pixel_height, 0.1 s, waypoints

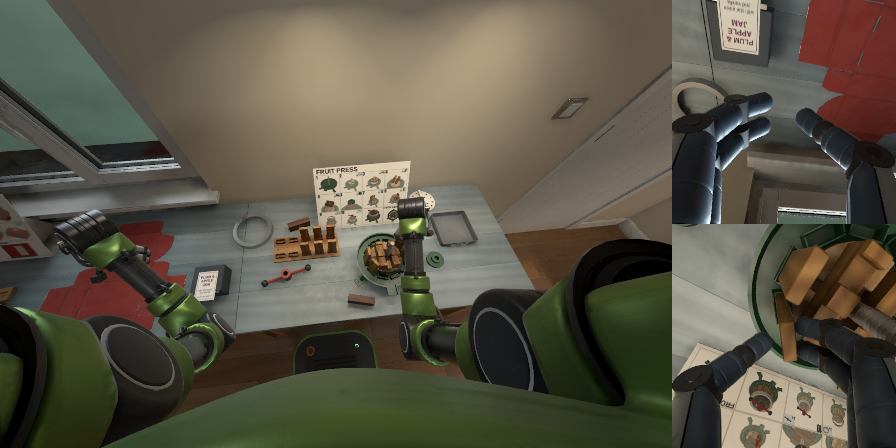R 267 782 416, -6 100 -6, -74 -8 -67, 19, tips 0 -19 145, 12 18 146, -12 18 146. L -599 636 256, -3 98 17, -99 0 -17, 19, tips 0 19 145, 12 -18 146, -12 -18 147. Base. Head -6 59. Camera 950, 0 86 51, 100 0 0

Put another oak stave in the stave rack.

R402235167500500500496t500504500i500496500m500496500 L137258313500501500499t500500500i500500500m500500500 B500500500 E499500
